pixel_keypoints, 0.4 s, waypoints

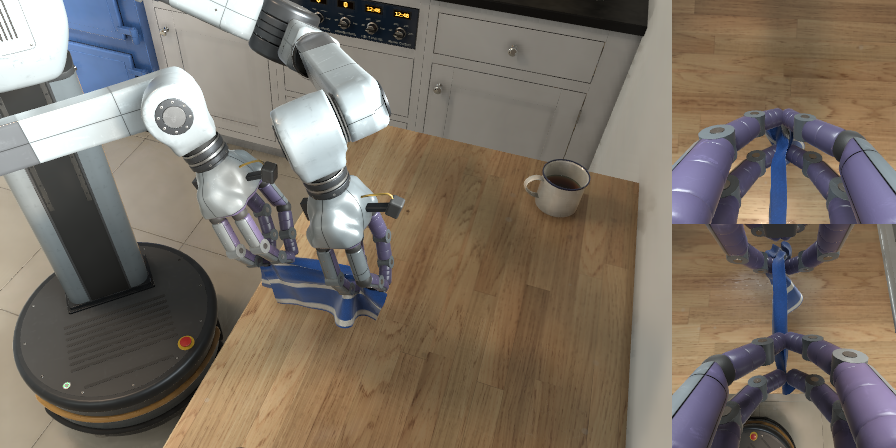R -91 41 925, 46 73 51, -35 68 -65, 0, tips 22 -5 177, 22 8 178, -22 11 177, -22 -7 176. L 48 82 894, 32 74 60, -34 68 -65, 0, tips 22 4 177, 22 -8 178, -22 -8 177, -22 10 178. Camera 1757, 0 -69 -73

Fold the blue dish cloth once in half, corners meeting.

R371504439421586444415601443t500528484i500459474m500462478r500536477 L485550436511650439516629443t500473484i500540474m500539476r500460476
